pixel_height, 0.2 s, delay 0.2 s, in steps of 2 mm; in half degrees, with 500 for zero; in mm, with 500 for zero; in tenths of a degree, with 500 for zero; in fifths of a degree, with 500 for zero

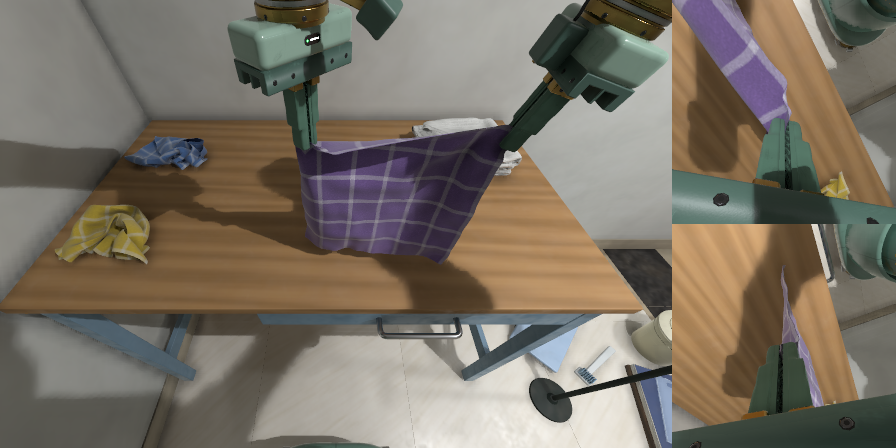R 216 188 295, -25 97 5, -18 0 -98, 2. L -38 187 296, 0 100 -1, -69 0 -72, 2. Base. Head 0 50. Camera 1284, 0 77 64, 100 0 0

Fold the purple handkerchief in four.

R512137548500500500498 L304135549500500500498 B500500500
